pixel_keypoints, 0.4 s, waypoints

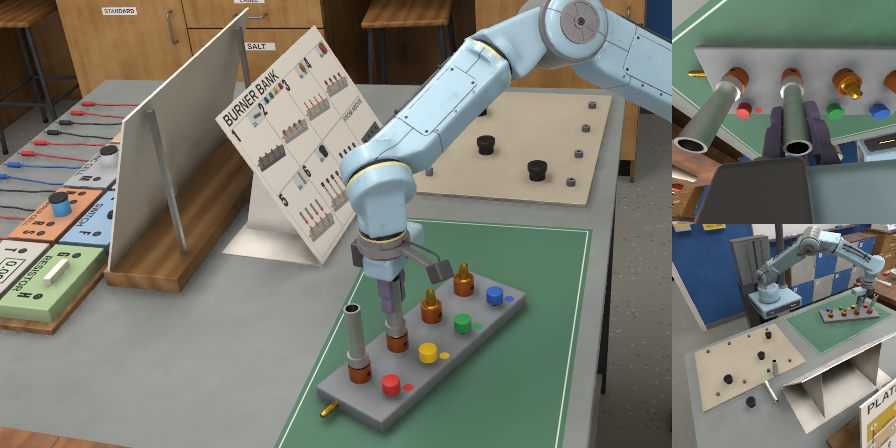R 73 106 1259, 11 85 52, 49 -50 71, 21. Base. Camera 860, -11 -85 -52

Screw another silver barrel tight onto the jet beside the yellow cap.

R544504502543623507559606497 B500500500
